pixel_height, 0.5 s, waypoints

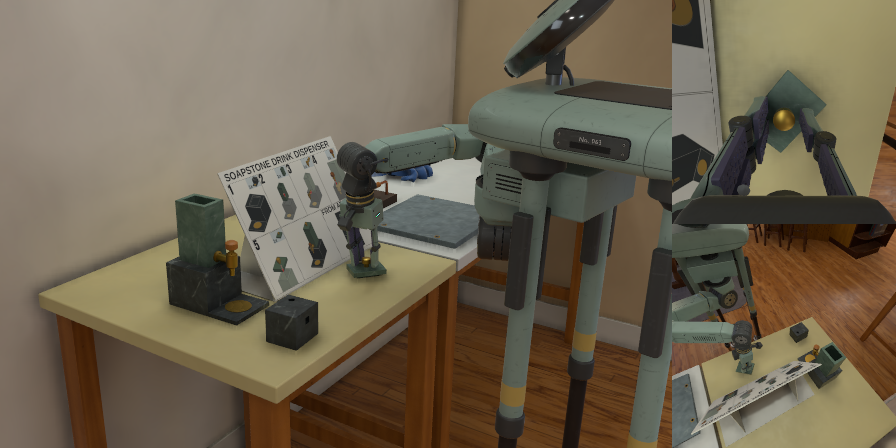R 69 674 1641, 10 98 15, 84 0 -54, 33. Base. Camera 718, 0 34 94, 100 0 0

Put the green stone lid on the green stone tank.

R365256044500500500477 B500500500
